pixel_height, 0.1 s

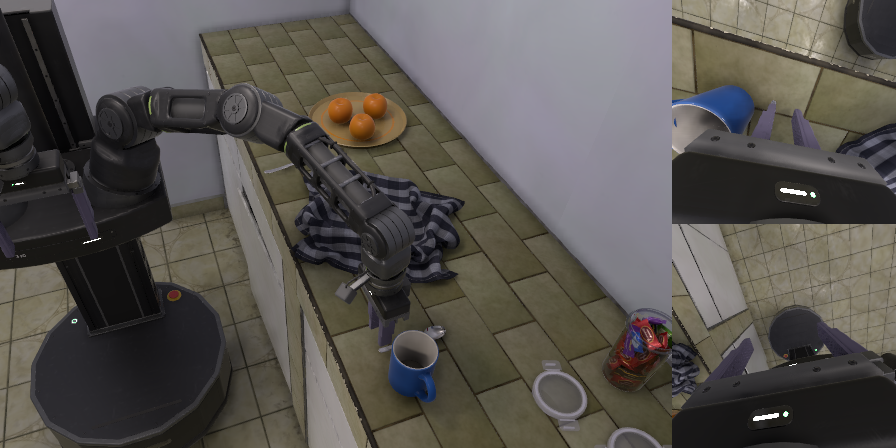R -433 611 589, 0 100 0, -94 0 -35, 110. L 101 841 583, 4 100 1, -37 0 93, 29. Camera 879, 2 70 72, 100 -2 0

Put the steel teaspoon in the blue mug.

R050237267500500500500 L390332037505505487492
